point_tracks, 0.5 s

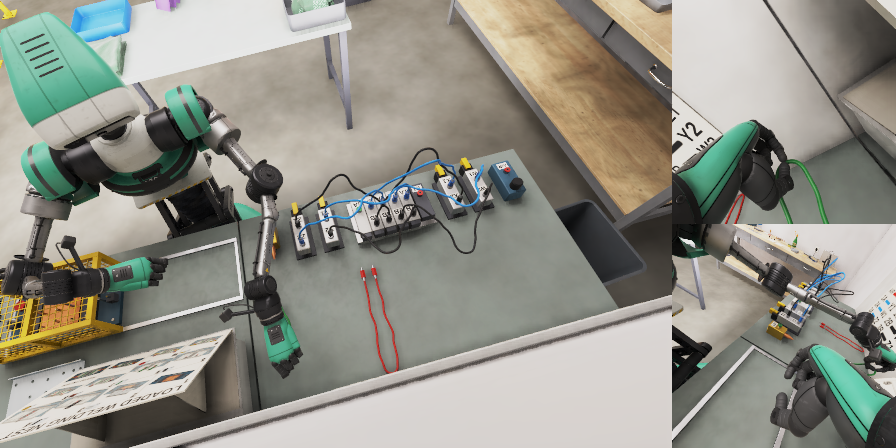R -499 128 884, 0 22 98, 94 -34 7, 11, tips 17 28 106, 17 66 108, 6 43 74, -10 40 66, -21 39 59. L -125 367 829, 23 75 62, -29 -55 78, 0, tips 17 -38 107, 19 -53 108, 7 -45 63, -10 -43 56, -22 -42 51. Base. Camera 992, -9 -45 -89
0: (125.9, 265.4, 0.767)
1: (148.2, 271.3, 0.883)
2: (159.4, 267.3, 0.885)
3: (0.017, 0.028, 0.106)
4: (0.017, 0.066, 0.108)
5: (0.006, 0.043, 0.074)
6: (-0.010, 0.040, 0.066)
7: (-0.021, 0.039, 0.059)
10: (270.1, 340.6, 0.755)
11: (286.1, 361.5, 0.837)
12: (287.4, 368.5, 0.822)
13: (0.017, -0.038, 0.107)
14: (0.019, -0.053, 0.108)
15: (0.007, -0.045, 0.063)
16: (-0.010, -0.043, 0.056)
17: (-0.022, -0.042, 0.051)
base: (0.000, 0.000, 0.000)

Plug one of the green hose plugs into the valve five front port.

4: (0.017, 0.066, 0.107)
5: (0.006, 0.044, 0.074)
10: (279.4, 351.0, 0.810)
11: (293.7, 369.9, 0.891)
12: (295.1, 376.6, 0.876)
13: (0.020, -0.055, 0.095)
14: (0.023, -0.037, 0.097)
17: (-0.021, -0.041, 0.052)
